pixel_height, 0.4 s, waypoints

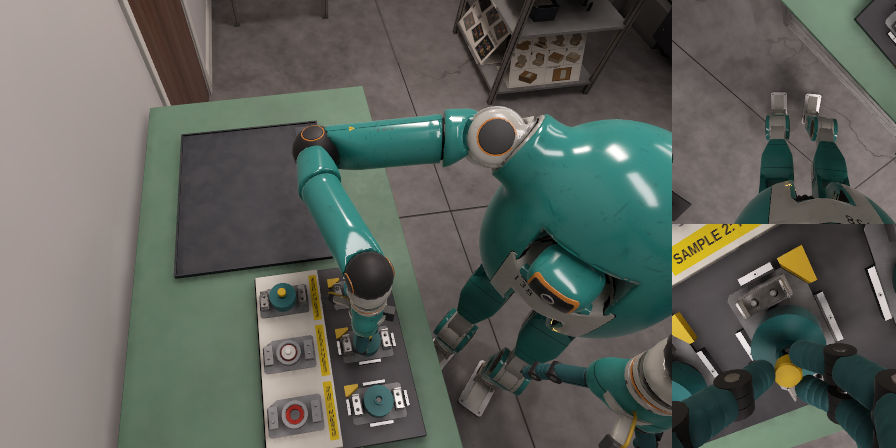R 63 826 268, 5 100 -5, 26 4 96, 9, tips 0 -14 145, 12 11 146, -12 14 146. L 324 609 97, 0 100 0, -76 0 65, 126, tips 0 75 145, 12 -74 147, -12 -74 147. Base. Camera 916, 0 85 53, 100 -1 0

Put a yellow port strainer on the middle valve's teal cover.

R366335079500500500497t500502499i500500500m500498500
